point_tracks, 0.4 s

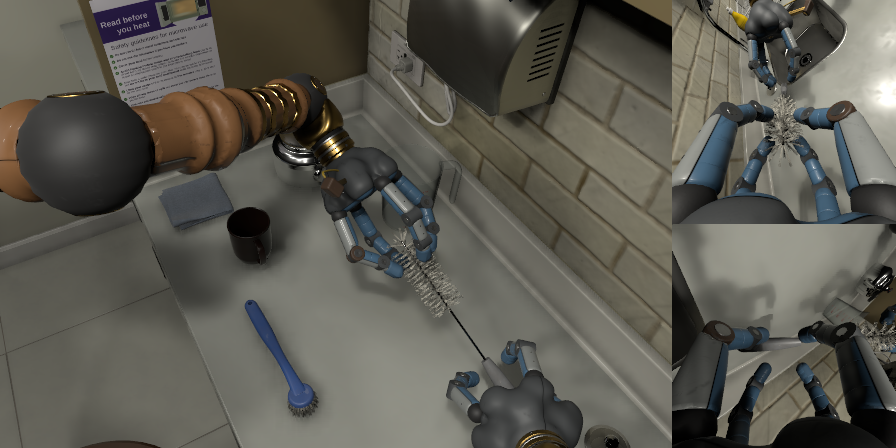R 236 231 822, 5 -13 99, 20 -97 -14, 64, tips 0 -42 179, 41 0 179, 0 42 179, -42 0 179. L 111 46 864, 58 81 -1, -75 53 -40, 47, tips 0 33 178, 34 0 179, 0 -34 179, -33 0 179. Camera 885, -1 -68 -73
0: (524.5, 426.3, 0.703)
1: (494.5, 413.4, 0.828)
2: (508.6, 358.1, 0.816)
3: (0.000, -0.042, 0.179)
4: (0.041, 0.000, 0.179)
5: (0.000, 0.042, 0.179)
6: (-0.042, 0.000, 0.179)
10: (362.5, 188.5, 0.865)
11: (393.5, 266.5, 0.850)
12: (424.8, 241.6, 0.877)
13: (0.000, 0.033, 0.178)
14: (0.034, 0.000, 0.179)
15: (0.000, -0.034, 0.179)
16: (-0.033, 0.000, 0.179)

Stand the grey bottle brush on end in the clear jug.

0: (531.6, 440.3, 0.670)
1: (499.0, 424.5, 0.795)
2: (513.7, 367.2, 0.783)
4: (0.041, 0.000, 0.178)
5: (0.000, 0.042, 0.178)
10: (350.8, 151.2, 0.882)
11: (384.7, 224.5, 0.874)
12: (408.4, 206.1, 0.895)
13: (0.000, 0.009, 0.165)
14: (0.000, -0.002, 0.160)
15: (0.001, 0.001, 0.159)
16: (0.001, 0.001, 0.159)
